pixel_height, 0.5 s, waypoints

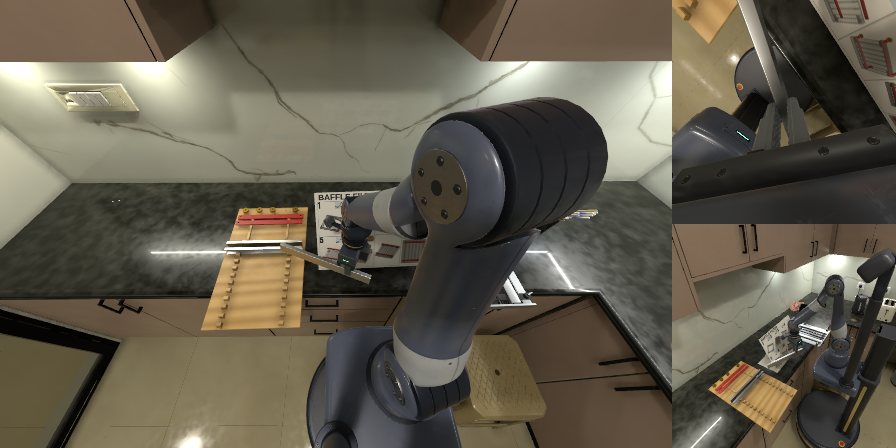R 39 599 308, -6 99 -13, 38 14 92, 11. Base. Head 0 52. Camera 787, 0 78 62, 100 0 0

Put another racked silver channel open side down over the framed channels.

R419283210480554514489 B500500500 E500500
